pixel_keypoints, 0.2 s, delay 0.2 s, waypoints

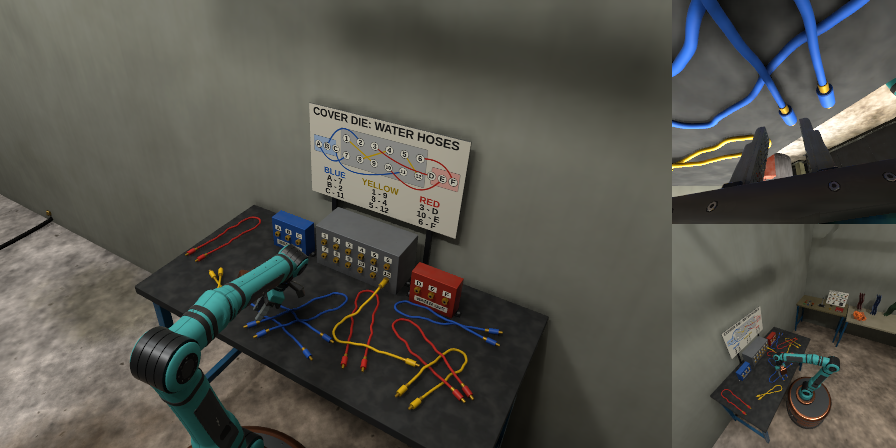R -252 288 1642, -52 78 36, 27 55 -79, 36. Base. Camera 1220, 0 -82 -57

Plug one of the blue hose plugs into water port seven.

R442589503420618496422636496 B500501500
